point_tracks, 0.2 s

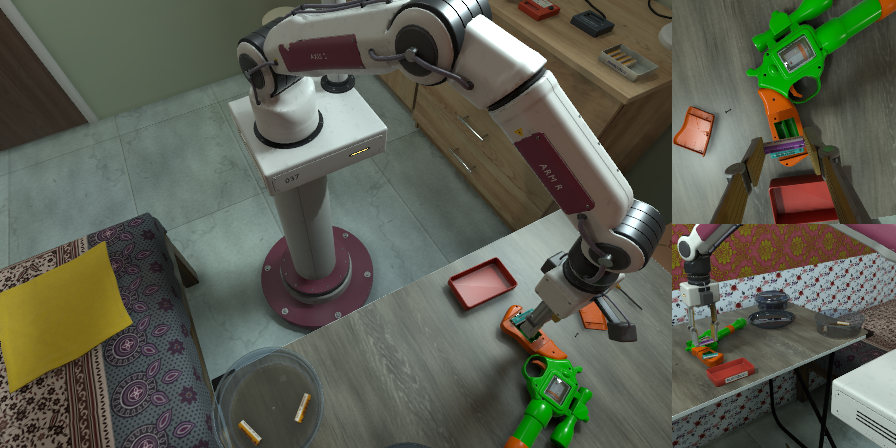R 381 177 694, 9 59 81, -89 41 -20, 49. Camera 781, -5 -55 -84
0: (568.8, 290.6, 0.597)
1: (556.7, 310.8, 0.701)
2: (527.2, 328.2, 0.687)

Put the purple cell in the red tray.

0: (563.7, 284.7, 0.602)
1: (550.6, 306.7, 0.705)
2: (524.8, 321.7, 0.693)
